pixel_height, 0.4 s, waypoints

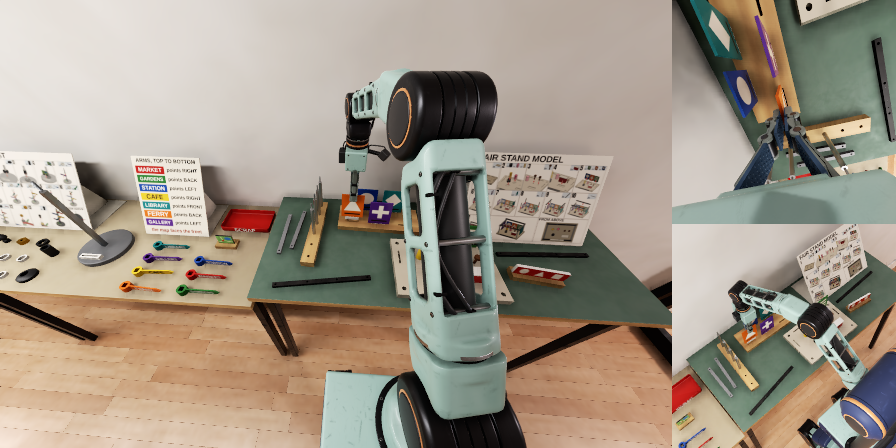R 60 477 602, 0 100 0, -11 0 -99, 4. Base. Camera 618, 0 72 70, 100 0 0

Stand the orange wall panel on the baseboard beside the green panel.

R358193164500500500496
